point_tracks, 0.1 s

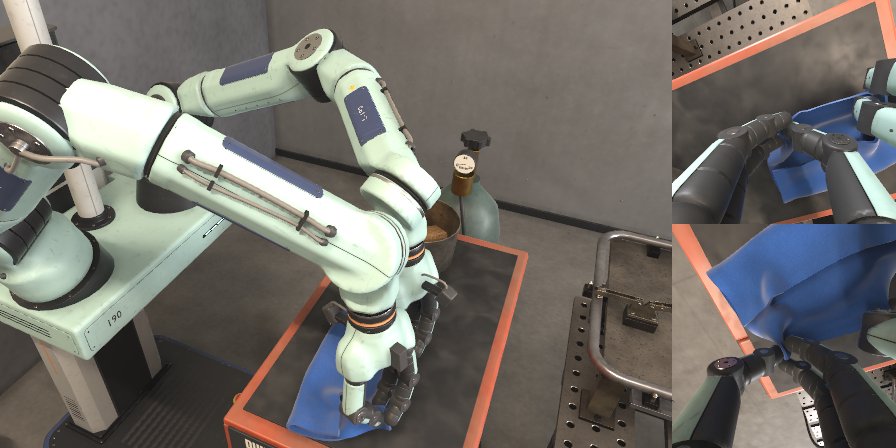R 63 259 736, 11 83 55, 74 -44 51, 0, tips 0 -11 177, 15 10 180, -15 3 178. L 114 188 830, 11 82 56, -67 48 -57, 0, tips 0 9 178, 15 1 176, -15 -11 179. Camera 701, 0 -80 -59
0: (374.3, 348.4, 0.669)
1: (375.2, 412.2, 0.731)
2: (385.1, 403.3, 0.741)
3: (0.000, -0.011, 0.177)
4: (0.015, 0.010, 0.180)
5: (-0.015, 0.003, 0.178)
10: (403.9, 284.3, 0.763)
11: (403.1, 345.5, 0.824)
12: (410.6, 337.9, 0.836)
13: (0.000, 0.009, 0.178)
14: (0.015, 0.001, 0.176)
15: (-0.015, -0.011, 0.179)

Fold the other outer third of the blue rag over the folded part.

0: (374.3, 348.3, 0.669)
1: (375.1, 412.3, 0.730)
2: (385.1, 403.4, 0.740)
3: (0.000, 0.007, 0.169)
4: (0.015, -0.007, 0.172)
5: (-0.015, -0.009, 0.172)
10: (403.9, 284.4, 0.763)
11: (403.2, 345.5, 0.825)
12: (410.6, 337.8, 0.836)
13: (0.000, -0.009, 0.169)
14: (0.015, 0.008, 0.173)
15: (-0.015, 0.004, 0.172)
